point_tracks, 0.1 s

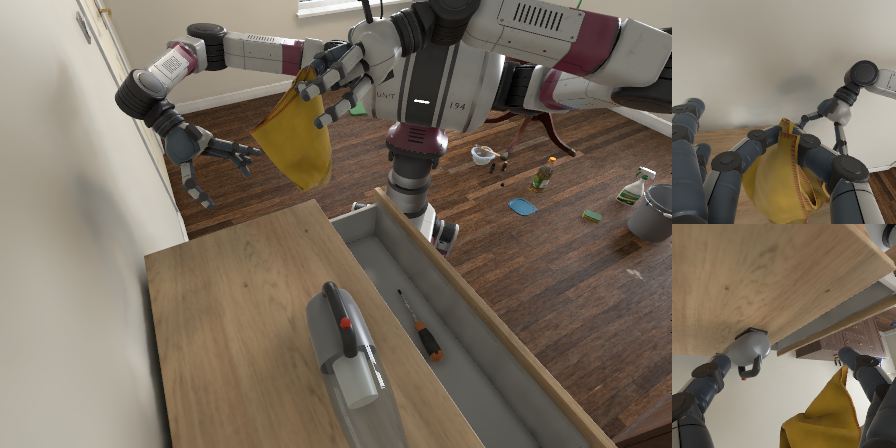R -234 -82 731, 63 73 28, 47 -64 61, 100, tips 0 -60 145, 23 102 129, 0 58 147, -23 103 129. L -45 -214 516, -91 41 8, -26 -70 66, 0, tips 0 8 145, 23 -77 145, 0 -7 148, -23 -78 145. Camera 826, 0 -69 -73
0: (183.8, 140.2, 0.697)
1: (206.4, 201.5, 0.695)
2: (243.6, 169.3, 0.767)
3: (0.000, -0.060, 0.145)
4: (0.023, 0.102, 0.129)
5: (0.000, 0.058, 0.147)
6: (-0.023, 0.103, 0.129)
10: (377.8, 45.6, 0.506)
11: (303.7, 78.8, 0.523)
12: (306.4, 84.5, 0.509)
13: (0.000, 0.008, 0.145)
14: (0.023, -0.077, 0.145)
15: (0.000, -0.007, 0.148)
16: (-0.023, -0.078, 0.145)

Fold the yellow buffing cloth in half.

0: (180.3, 127.1, 0.677)
1: (203.6, 190.1, 0.673)
2: (242.3, 158.1, 0.747)
6: (-0.023, 0.102, 0.129)
10: (374.8, 44.8, 0.517)
11: (304.5, 82.1, 0.522)
12: (309.2, 87.5, 0.509)
13: (0.000, -0.020, 0.127)
14: (0.023, -0.078, 0.145)
15: (0.000, 0.036, 0.115)
